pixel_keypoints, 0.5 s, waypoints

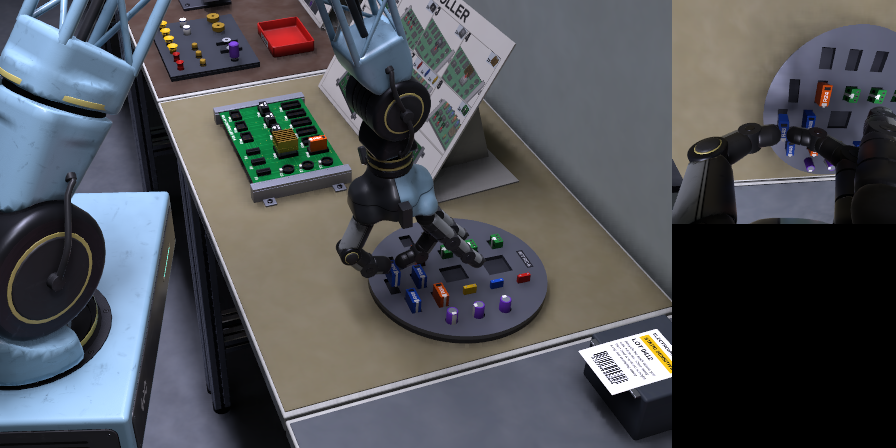R 81 60 1326, 6 77 63, 96 -23 19, 6, tips 0 -16 158, 30 114 166, 0 13 160, -30 113 166. Camera 919, 0 -79 -62

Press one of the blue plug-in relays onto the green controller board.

R555448492549552493564547492t500505498i500494504m500493497r500495503
